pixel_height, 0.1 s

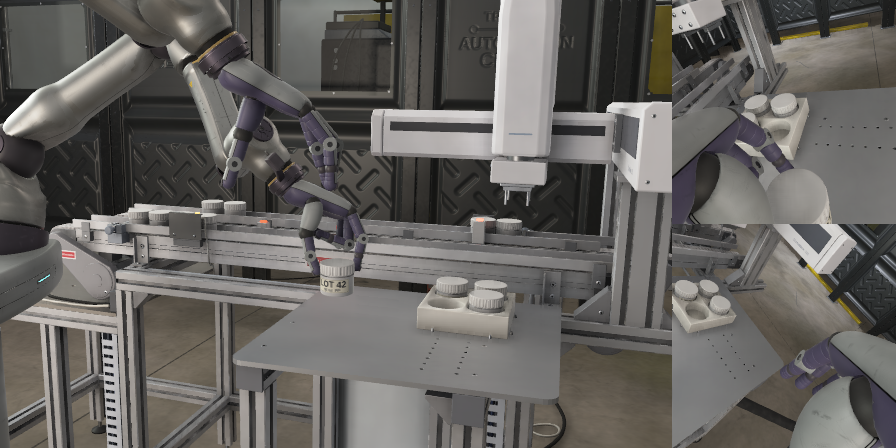R -71 98 851, 0 100 0, 100 0 9, 106, tips 16 -12 136, 28 115 137, 6 116 138, -18 116 134. L 4 264 1075, 12 94 -31, -96 3 -27, 23, tips 16 -17 137, 25 -82 138, 6 -32 78, -11 -28 70. Camera 378, 0 18 98, 100 -1 0

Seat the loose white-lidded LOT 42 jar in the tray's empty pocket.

R278177280 L361258120500494500485t503481497i498518496m500500500r500500500
